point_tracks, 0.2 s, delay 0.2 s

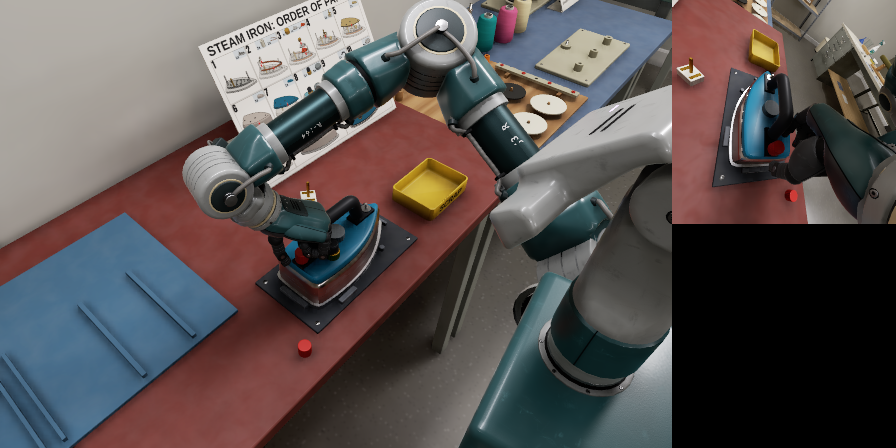R -51 46 787, 0 69 72, 93 -27 25, 26, tips 15 18 125, 15 75 126, 6 43 74, -10 40 66, -21 39 60. Base. Camera 707, 0 -69 -72
0: (298.2, 196.3, 0.701)
1: (288.4, 256.3, 0.782)
2: (316.5, 248.0, 0.793)
3: (0.015, 0.018, 0.125)
4: (0.015, 0.075, 0.126)
5: (0.006, 0.043, 0.074)
6: (-0.010, 0.040, 0.066)
7: (-0.021, 0.039, 0.060)
base: (0.000, 0.000, 0.000)

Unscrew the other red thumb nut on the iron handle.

0: (298.0, 195.7, 0.702)
1: (287.6, 253.9, 0.786)
2: (317.0, 249.4, 0.792)
5: (0.006, 0.044, 0.074)
